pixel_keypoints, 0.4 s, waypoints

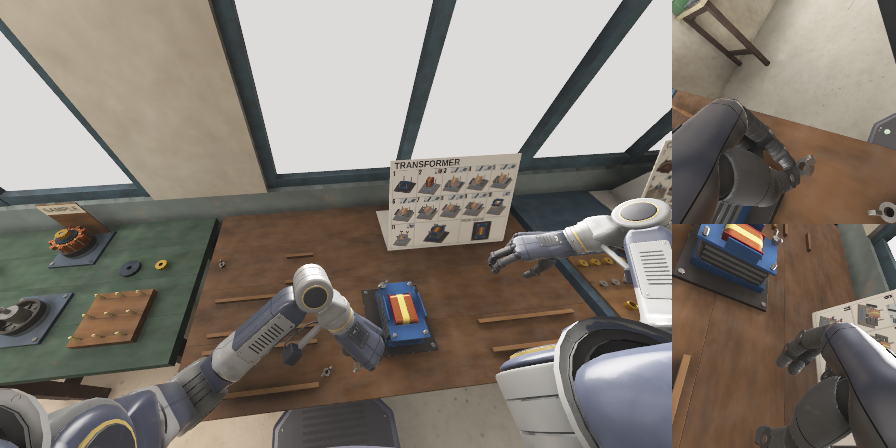R 453 121 577, 0 65 76, -97 -19 17, 60, tips 15 9 124, 24 84 125, 6 85 125, -10 41 66, -22 39 59. L 54 305 504, 5 67 74, -83 -38 40, 0, tips 15 -41 125, 17 -55 125, 7 -45 63, -10 -42 57, -22 -41 51. Base. Camera 1454, 0 -65 -76

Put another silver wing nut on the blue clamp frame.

R706527500688572501659563499t500500500i500500500m500500500r500500499l500500499 L543652457532675465545678474t501490497i502511496m500500500r500500500l501501501
